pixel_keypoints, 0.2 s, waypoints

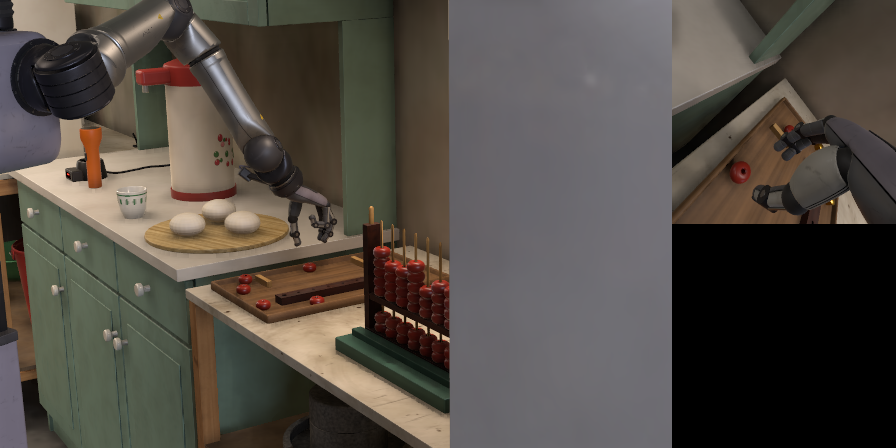R -48 26 2100, 3 97 25, 86 -15 49, 40, tips 13 13 105, 20 65 106, 5 65 105, -8 34 56. Base. Camera 628, -3 -97 -25

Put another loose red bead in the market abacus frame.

R470440505458537504488528505t499500500m500500500r500500500 B500500500
